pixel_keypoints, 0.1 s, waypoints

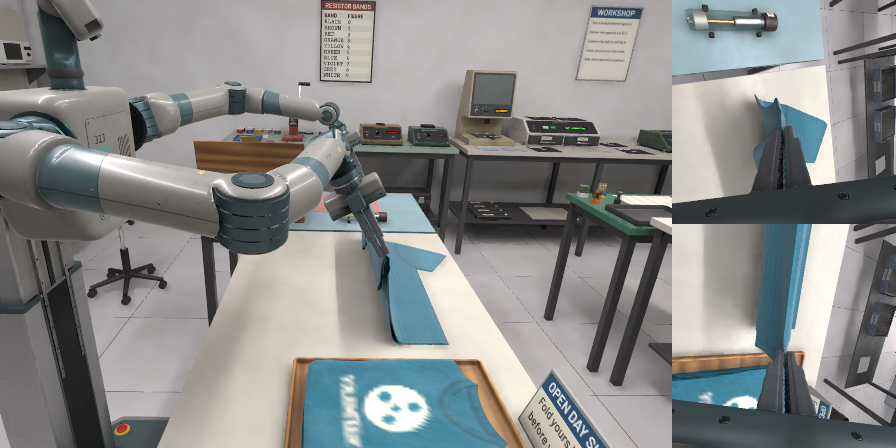R 105 57 985, 46 83 32, 89 -43 -15, 4. L 93 -170 1588, 46 83 32, 89 -43 -15, 4. Base. Camera 651, 3 -94 -35

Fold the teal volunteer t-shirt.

R510481506528549506534545507 L502394504517436504514438503 B500500500
